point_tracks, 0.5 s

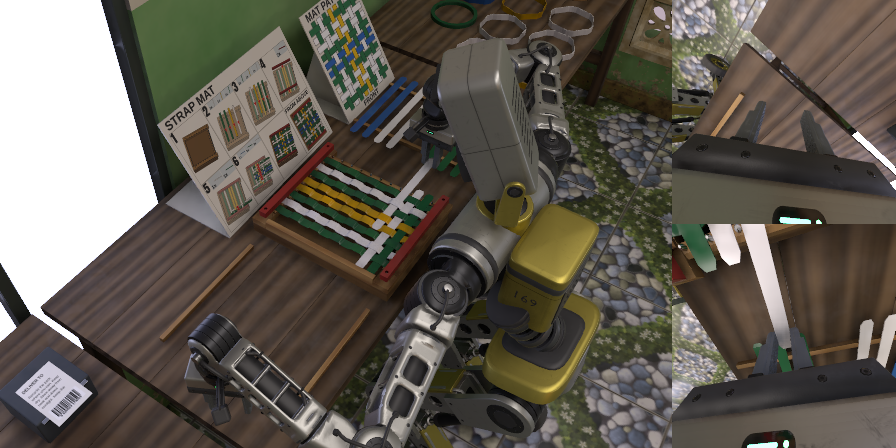R 225 -152 1654, 0 65 76, -82 -43 37, 18. L -180 307 1187, 0 65 76, -99 -8 7, 50. Base. Camera 1206, 0 -65 -76
0: (435.3, 120.9, 1.563)
1: (436.9, 162.5, 1.647)
2: (422.8, 156.1, 1.661)
10: (220.7, 368.1, 1.096)
11: (209.6, 400.7, 1.190)
12: (249.8, 404.9, 1.185)
base: (0.000, 0.000, 0.000)

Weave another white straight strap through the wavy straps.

0: (432.7, 124.0, 1.555)
1: (433.7, 165.3, 1.640)
2: (421.1, 159.5, 1.652)
10: (220.7, 368.1, 1.096)
11: (209.6, 400.7, 1.190)
12: (249.8, 404.8, 1.185)
